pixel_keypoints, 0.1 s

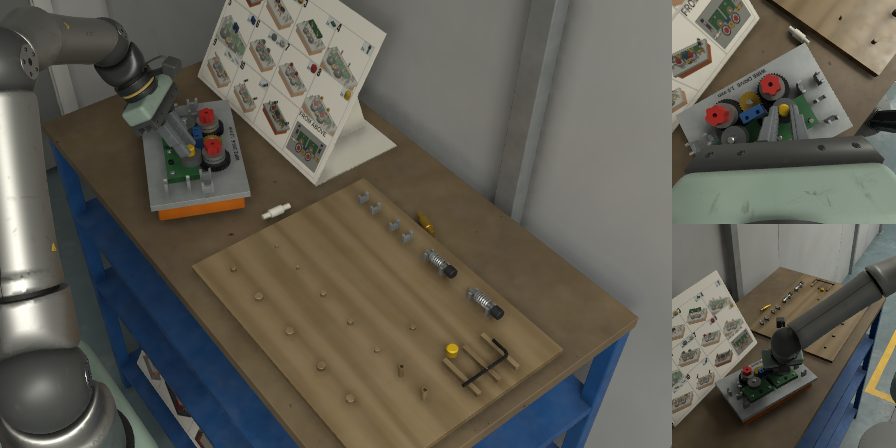R -262 -137 1476, 49 69 54, -20 69 -70, 16. Base. Camera 1040, 0 -71 -71

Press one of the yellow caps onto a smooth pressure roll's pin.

R311304502355376500350390505 B500500500
